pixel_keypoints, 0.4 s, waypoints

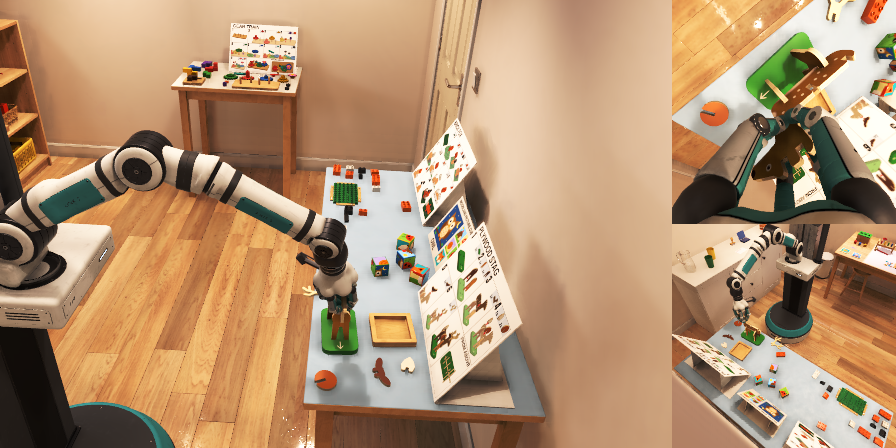R 10 195 1387, 11 66 75, 99 -9 -7, 11, tips 0 -4 145, 14 -4 147, 9 16 152, -9 16 152, -14 -4 147. Base. Camera 1048, 5 -85 -52

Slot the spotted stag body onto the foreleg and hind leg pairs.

R498581507499623506507621506t500502499i496504498m498493497r503493497l502505499 B500500500
